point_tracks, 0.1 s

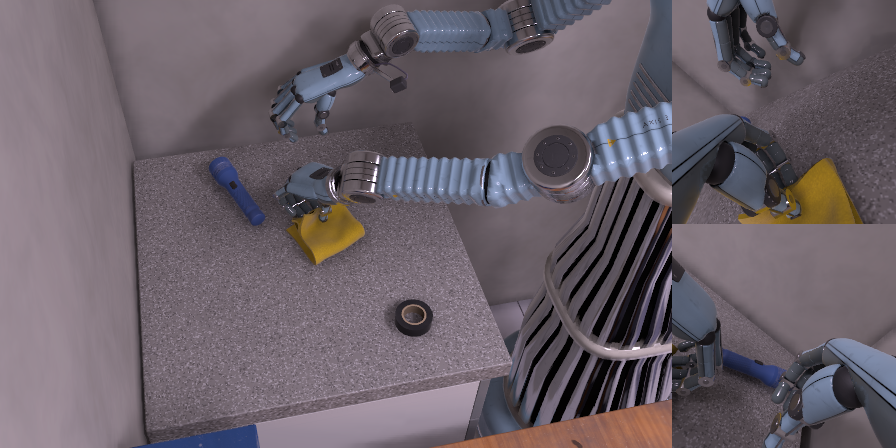R -52 -175 1439, 0 67 74, -98 15 -14, 40, tips 16 61 127, 25 117 128, 7 117 127, -11 118 123, -27 120 107. L -34 -25 1403, 8 72 69, 66 48 -57, 13, tips 16 -75 127, 25 -104 127, 6 -105 127, -11 -103 122, -27 -106 107. Camera 1935, 0 -67 -75
0: (305.3, 77.4, 1.350)
1: (322.8, 127.2, 1.443)
2: (291.3, 131.5, 1.435)
3: (0.016, 0.061, 0.127)
4: (0.025, 0.117, 0.128)
5: (0.007, 0.117, 0.127)
6: (-0.011, 0.118, 0.123)
7: (-0.027, 0.120, 0.107)
10: (309.9, 158.5, 1.320)
11: (322.4, 213.8, 1.394)
12: (310.7, 205.3, 1.413)
13: (0.016, -0.075, 0.127)
14: (0.025, -0.104, 0.127)
15: (0.006, -0.105, 0.127)
16: (-0.011, -0.103, 0.122)
17: (-0.027, -0.106, 0.107)

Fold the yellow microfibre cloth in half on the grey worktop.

0: (305.4, 77.4, 1.350)
1: (322.9, 127.2, 1.443)
2: (291.4, 131.5, 1.435)
6: (-0.011, 0.117, 0.123)
7: (-0.027, 0.120, 0.106)
10: (307.6, 156.1, 1.323)
11: (324.2, 214.5, 1.390)
12: (304.4, 200.1, 1.422)
13: (0.016, -0.064, 0.127)
14: (0.025, -0.118, 0.127)
15: (0.006, -0.117, 0.127)
16: (-0.011, -0.118, 0.122)
17: (-0.027, -0.118, 0.107)
